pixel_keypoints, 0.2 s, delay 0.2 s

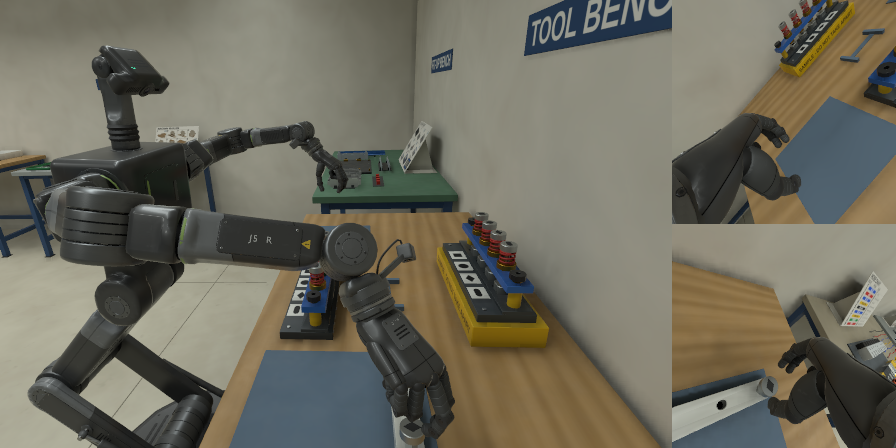R 101 243 487, 4 94 34, 65 24 -72, 45, tips 15 17 124, 23 77 125, 6 77 125, -10 40 66, -21 39 60. L -18 -127 1315, 4 94 35, -93 -9 36, 50, tips 15 -14 124, 24 -80 125, 6 -80 125, -10 -40 66, -21 -39 60. Base. Camera 1359, -4 -94 -35

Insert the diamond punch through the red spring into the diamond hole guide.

R578667507555756509597804503t499501500i500500500m500500500r500500500l500500499 L492395500486445498502446501t500500500m500500500l500500500 B500500500
